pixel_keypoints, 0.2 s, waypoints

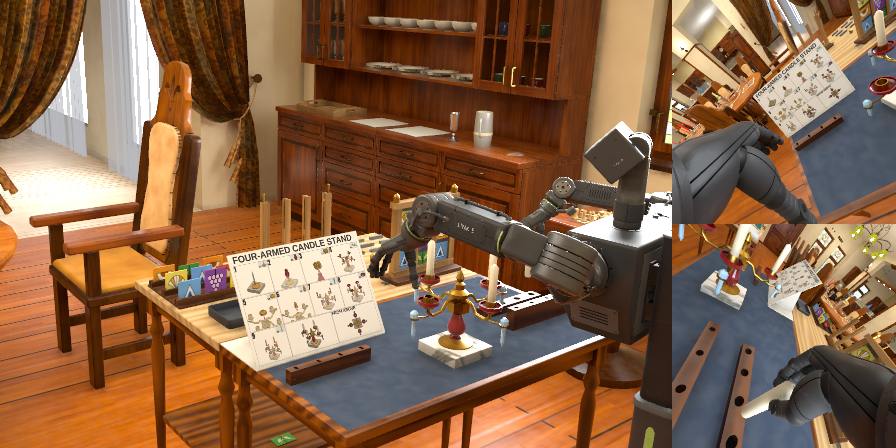R 594 70 2388, -2 96 29, -99 2 -14, 14, tips 13 26 104, 20 52 105, 6 53 105, -8 35 50, -18 34 46. L 132 117 1681, -3 96 28, 71 22 -67, 81, tips 13 10 103, 18 -89 104, 3 -90 105, -11 -90 102, -24 -88 86. Base. Camera 918, 3 -96 -28

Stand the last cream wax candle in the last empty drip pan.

R687461476687519476680519477t501508498i499497499m500496499r500500500l500500499 L563500500578589500543571500 B500500500
